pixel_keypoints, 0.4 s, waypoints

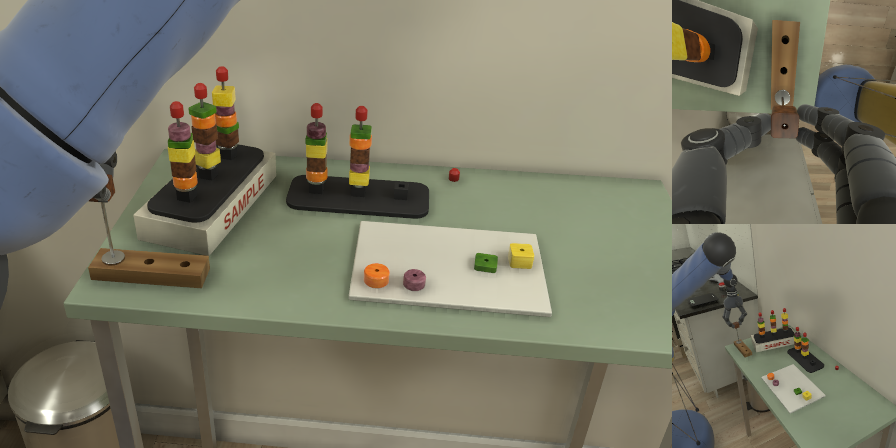R -334 -63 1008, -2 85 53, -11 53 -84, 27, tips 0 -24 176, 15 24 178, -15 25 178. Base. Camera 674, 1 -83 -56

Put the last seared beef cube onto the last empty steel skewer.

R260397549277498540268515553t500513495i500489497m500489497 B500500500
